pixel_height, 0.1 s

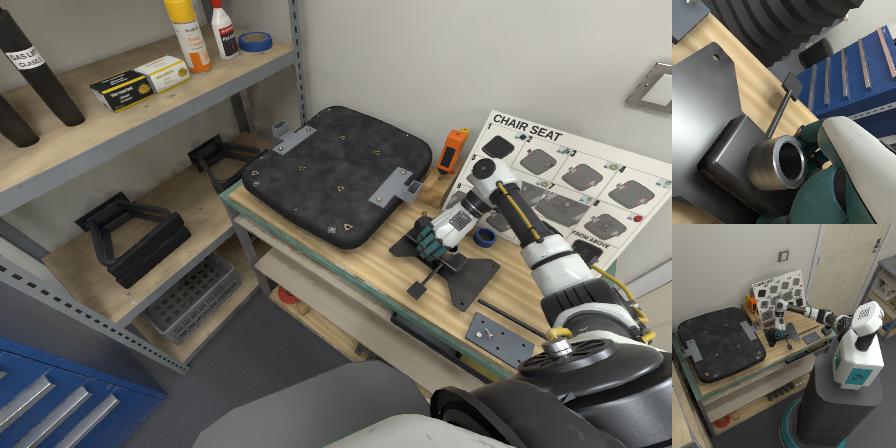R 266 626 422, -18 97 19, -72 0 -69, 57, tips 15 9 125, 21 81 125, 4 81 125, -12 81 122, -28 77 109. Base. Head -20 50. Camera 677, 0 78 63, 100 0 0

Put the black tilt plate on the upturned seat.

R435247051500500500496t500504500i500501500m500501500r500495500l500495500 B500500500
